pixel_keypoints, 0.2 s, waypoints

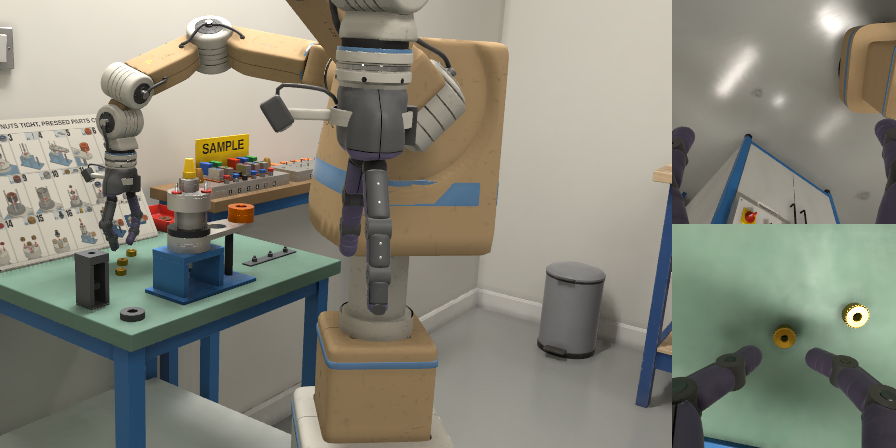R -422 32 1534, -5 97 24, 36 -21 91, 31, tips 0 -24 146, 0 23 147. L 21 35 645, -5 97 24, -13 -25 96, 126, tips 0 75 146, 0 -74 147. Base. Camera 473, 5 -97 -24

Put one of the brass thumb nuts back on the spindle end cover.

R287459507281551508295542505t500500500i500500500 L533345500512525500540604500 B500500500
